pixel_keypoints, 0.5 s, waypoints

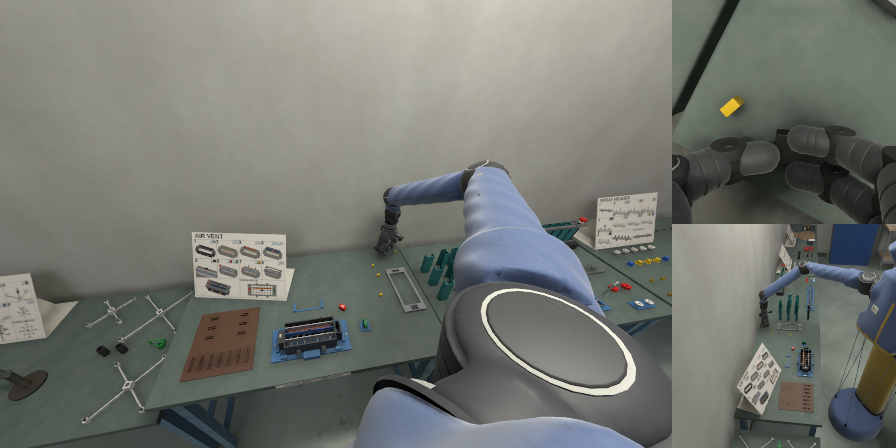R 278 153 1252, 1 80 60, -79 38 -49, 5, tips 0 -15 159, 15 12 160, -15 12 160. Base. Camera 876, 0 -80 -60

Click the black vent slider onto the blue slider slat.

R544518427542543429541545434t500512493i500489494m500490495 B500500500
